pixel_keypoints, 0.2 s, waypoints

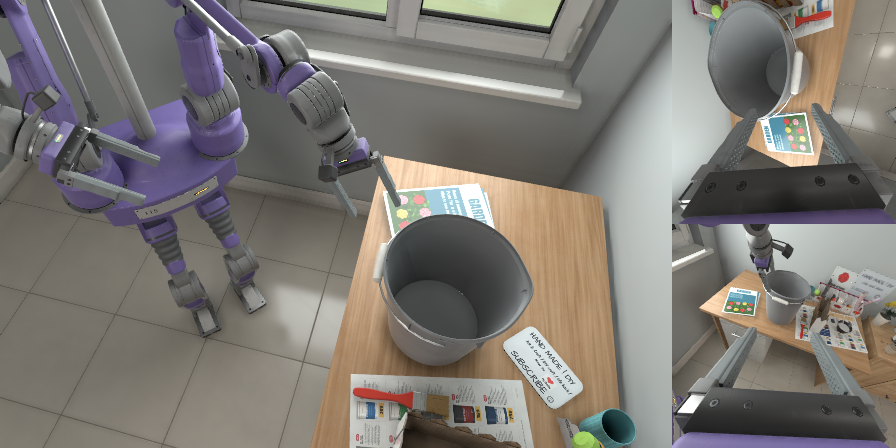R -306 -73 745, 87 32 37, 1 75 -67, 80. L 71 -36 886, 44 68 59, -89 22 40, 80. Camera 1817, 1 -55 -83

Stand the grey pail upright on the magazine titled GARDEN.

R228388500317400500300464500 L502443496513512505558498492
